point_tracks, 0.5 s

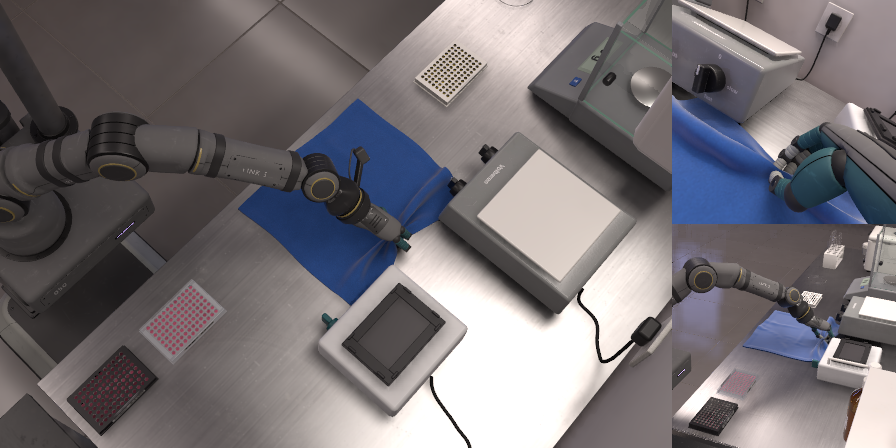R 105 13 1499, 26 17 95, 73 61 -31, 4, tips 16 37 99, 18 51 103, 4 56 102. Camera 2295, 1 -39 -92
0: (379.7, 218.3, 1.385)
1: (388.8, 226.3, 1.503)
2: (398.7, 234.4, 1.495)
3: (0.016, 0.037, 0.099)
4: (0.018, 0.051, 0.103)
5: (0.004, 0.056, 0.102)

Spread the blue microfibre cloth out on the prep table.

0: (378.8, 217.9, 1.387)
1: (387.3, 225.3, 1.505)
2: (398.6, 234.5, 1.497)
3: (0.013, 0.030, 0.103)
4: (0.017, 0.048, 0.103)
5: (0.003, 0.053, 0.104)
